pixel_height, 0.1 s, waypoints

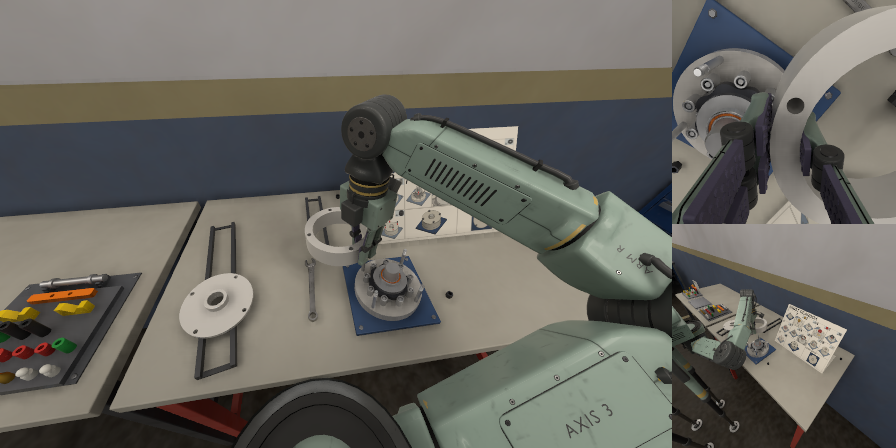R 54 353 312, 1 100 -1, -68 1 73, 17. Base. Head -8 42. Camera 487, 0 67 74, 100 0 0

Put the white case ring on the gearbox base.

R405257134501454501483 B500500500 E501500
